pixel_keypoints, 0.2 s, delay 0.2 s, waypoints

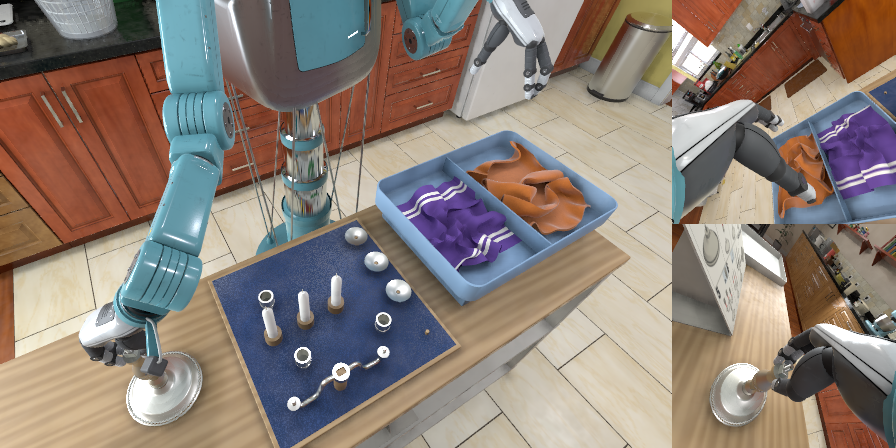R -306 197 561, -2 66 75, -100 -3 0, 18, tips 11 31 123, 25 63 125, 8 66 125. L 311 -270 693, -2 66 75, -70 -55 46, 96, tips 15 12 123, 21 -106 124, 4 -106 125. Base. Camera 713, 2 -66 -75

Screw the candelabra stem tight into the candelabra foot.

R261637502306694500292690504t512537481i496482493m498479491 L690178499 B500500500
